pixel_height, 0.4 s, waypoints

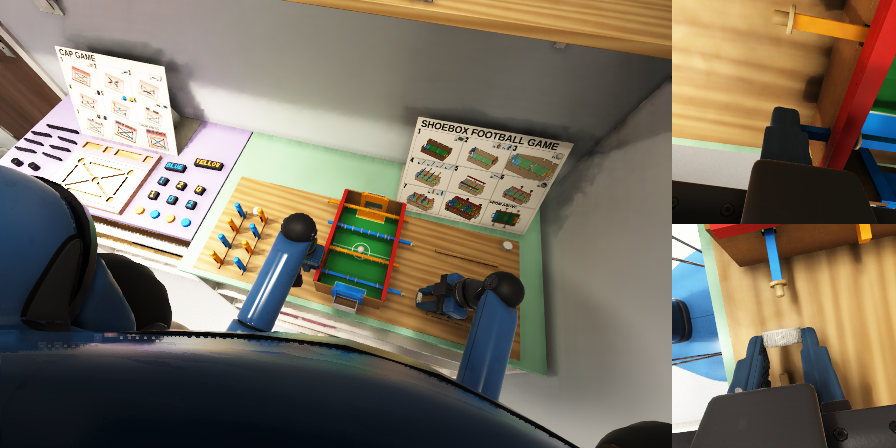R 232 792 205, -47 87 14, 30 0 96, 29. L -81 806 303, 0 100 0, 95 0 -30, 0. Base. Camera 876, 0 88 48, 100 0 0

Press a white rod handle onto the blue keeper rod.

R418297077500500500472 L306265070 B500500500
